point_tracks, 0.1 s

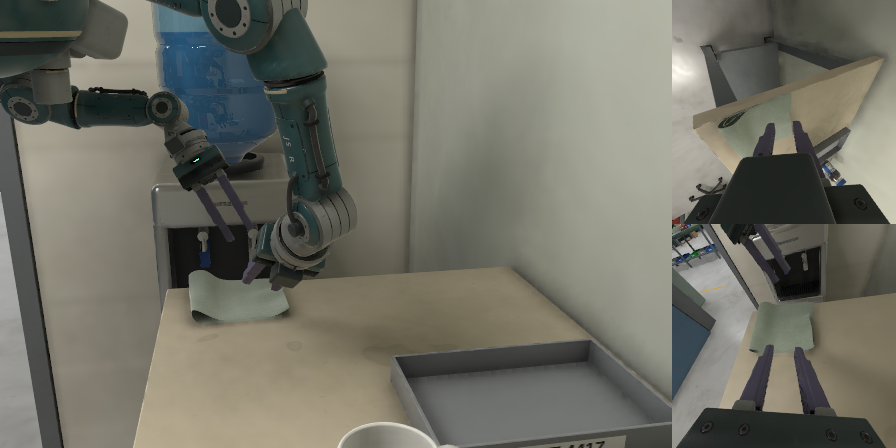R -99 75 869, -37 37 85, 92 26 29, 30. L -162 7 1045, 52 85 -7, 85 -52 4, 26. Camera 409, 0 -96 -30
0: (290.1, 248.7, 0.767)
1: (244.9, 273.9, 0.862)
2: (279.7, 282.4, 0.877)
10: (199.6, 165.9, 1.053)
11: (248.6, 220.3, 1.046)
12: (224.7, 234.8, 1.045)

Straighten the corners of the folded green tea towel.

0: (283.0, 240.6, 0.770)
1: (240.2, 268.2, 0.866)
2: (279.1, 279.5, 0.878)
10: (192.9, 165.0, 1.058)
11: (244.2, 217.4, 1.050)
12: (215.9, 234.8, 1.048)
